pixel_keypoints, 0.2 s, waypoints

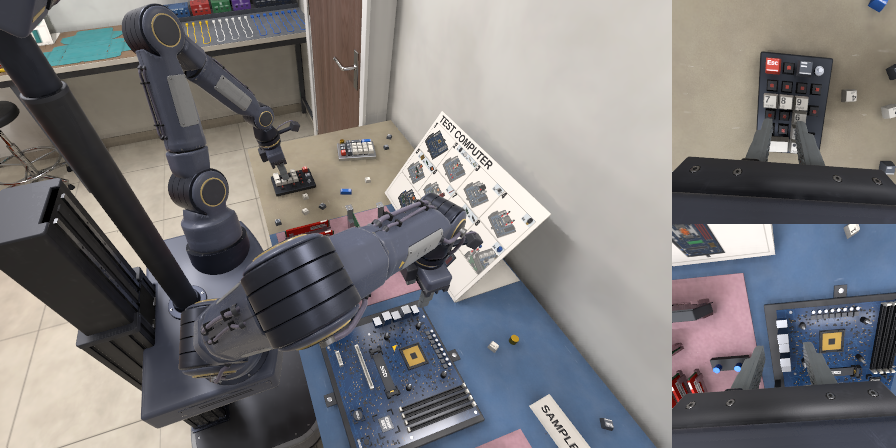R 172 140 728, 2 67 74, 31 70 -64, 47. L -171 -168 1132, 21 61 76, 31 70 -64, 28. Base. Camera 770, -2 -67 -74

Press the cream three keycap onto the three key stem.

R589547501573579501587617500 L435375493449426490446410496 B500500500
